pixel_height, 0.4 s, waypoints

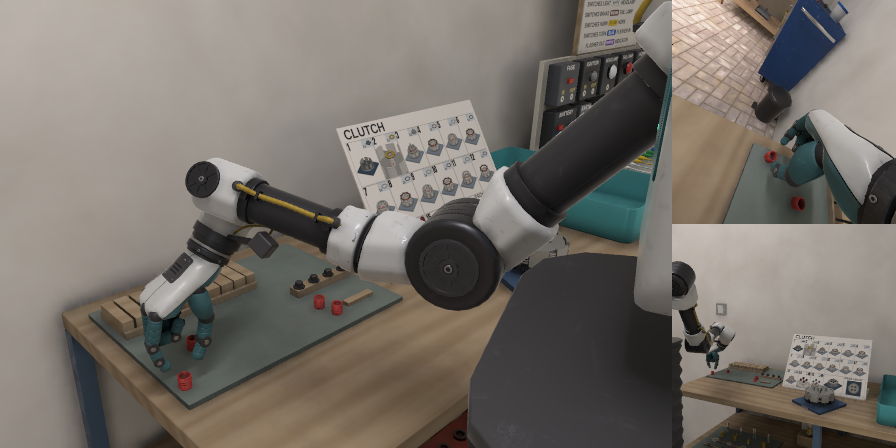R -206 454 669, 0 100 -1, -82 0 -58, 16, tips 15 25 124, 15 69 125, 7 43 74, -10 40 66, -21 39 59. Base. Camera 512, 0 37 93, 100 1 0

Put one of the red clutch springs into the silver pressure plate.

R183374029500500500501t500499500i500500500m500500500r500499499l501500499 B500499500
